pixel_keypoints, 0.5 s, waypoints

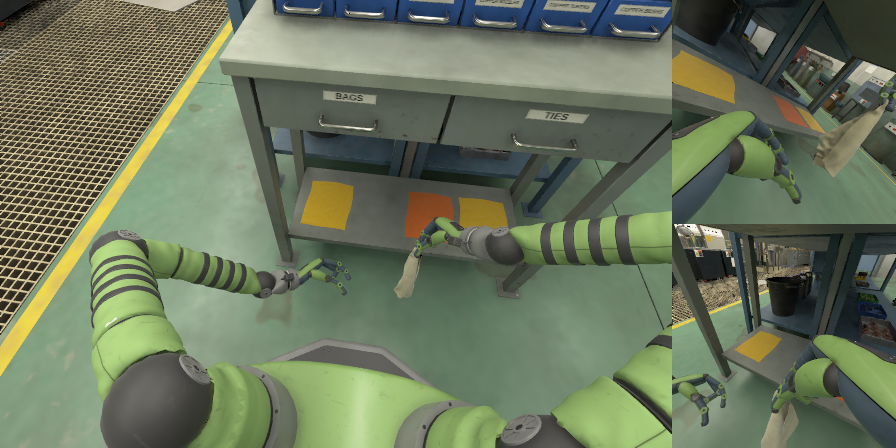R 220 70 890, -47 52 71, -6 -82 56, 0, tips 16 33 146, 14 46 146, 7 36 69. L 26 187 1039, 88 46 14, -32 78 -54, 19, tips 16 -17 147, 15 -66 144, 6 -36 77. Camera 1205, 0 -57 -82

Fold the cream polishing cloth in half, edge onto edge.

R613503500582545497580531502t499509500i502488495m500500498 L473563500505594502509582498t499500500i500500499m500500501
